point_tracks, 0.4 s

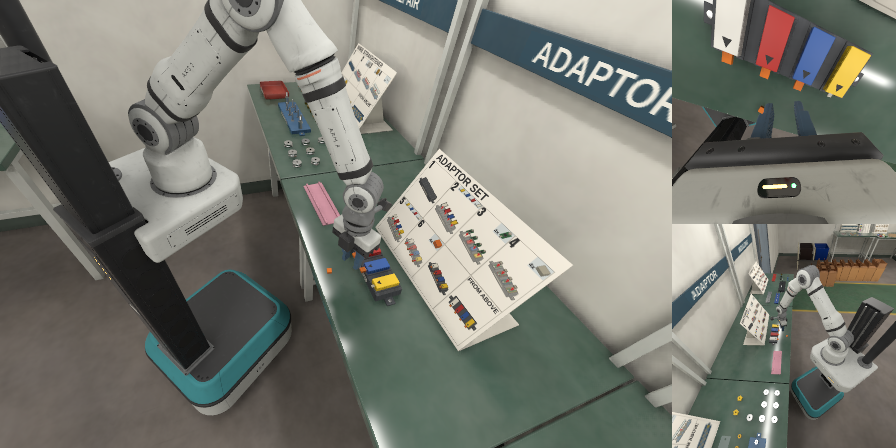R 41 92 778, -7 71 70, 71 53 -46, 29. Base. Camera 1480, 7 -71 -70
0: (356.4, 226.2, 0.694)
1: (343.9, 253.3, 0.790)
2: (357.9, 264.5, 0.767)
base: (0.000, 0.000, 0.000)

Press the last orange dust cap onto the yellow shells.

0: (337.4, 229.9, 0.709)
1: (324.7, 260.4, 0.794)
2: (343.3, 262.5, 0.793)
